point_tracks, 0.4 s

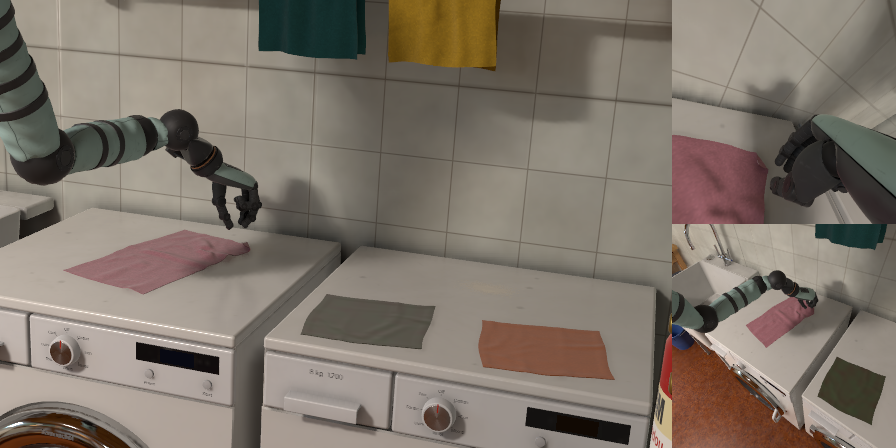R -197 -6 1988, 4 94 33, 84 -21 50, 14, tips 15 32 124, 22 61 125, 5 60 125, -11 40 66, -27 38 60. Base. Camera 621, 5 -96 -28
0: (231.4, 161.5, 1.948)
1: (228.0, 221.6, 1.979)
2: (243.2, 218.1, 1.996)
3: (0.015, 0.032, 0.124)
4: (0.022, 0.061, 0.125)
5: (0.005, 0.060, 0.125)
6: (-0.011, 0.040, 0.066)
7: (-0.027, 0.038, 0.060)
base: (0.000, 0.000, 0.000)

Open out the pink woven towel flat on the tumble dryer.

0: (228.2, 163.2, 1.975)
1: (229.1, 222.0, 2.009)
2: (242.2, 219.6, 2.016)
3: (0.015, 0.035, 0.124)
4: (0.022, 0.057, 0.124)
5: (0.005, 0.057, 0.124)
6: (-0.011, 0.039, 0.066)
7: (-0.027, 0.038, 0.059)
